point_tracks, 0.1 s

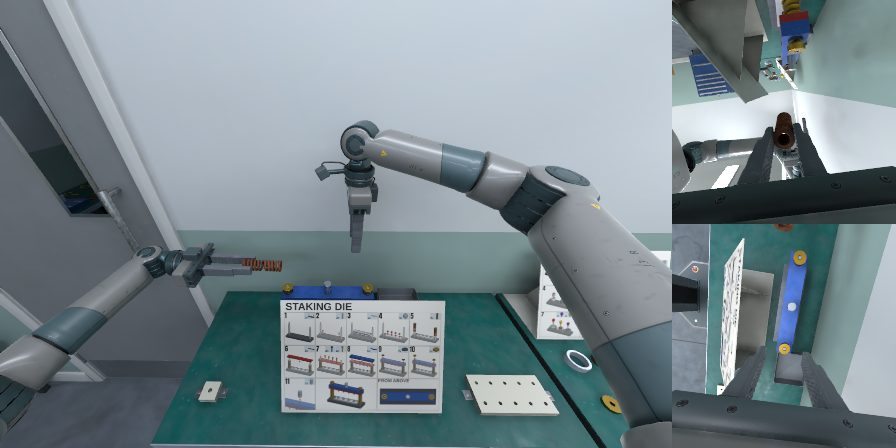R 51 43 624, 0 83 55, 0 -55 83, 56. L -237 112 632, 100 4 3, 0 -54 84, 30. Base. Camera 1554, 0 -84 -55
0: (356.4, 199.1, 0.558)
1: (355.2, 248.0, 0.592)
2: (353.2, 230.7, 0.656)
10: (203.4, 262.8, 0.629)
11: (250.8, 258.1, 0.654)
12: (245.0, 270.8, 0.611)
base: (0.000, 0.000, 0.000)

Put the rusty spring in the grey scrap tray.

0: (356.4, 199.1, 0.558)
1: (355.1, 248.0, 0.592)
2: (353.1, 230.7, 0.656)
10: (222.6, 254.3, 0.640)
11: (268.0, 249.1, 0.659)
12: (264.3, 259.2, 0.623)
